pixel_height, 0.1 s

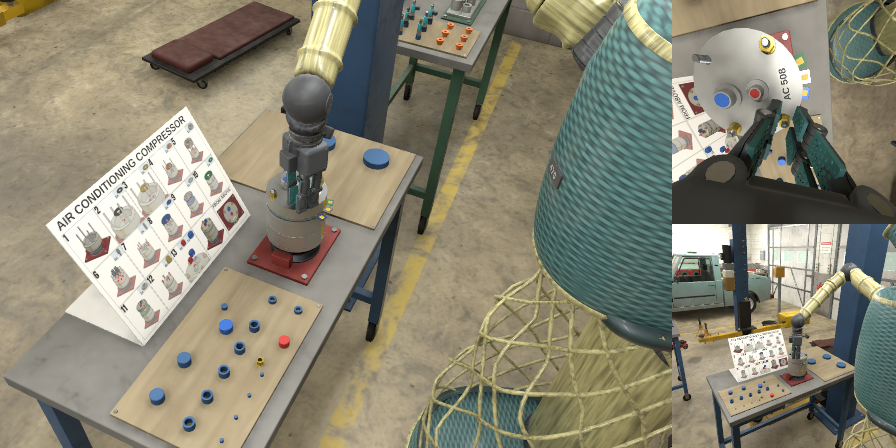R -13 798 902, -1 100 -1, 62 -1 -78, 18. Camera 991, 5 69 72, 100 -7 0

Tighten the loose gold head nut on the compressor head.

R302197193500522500482
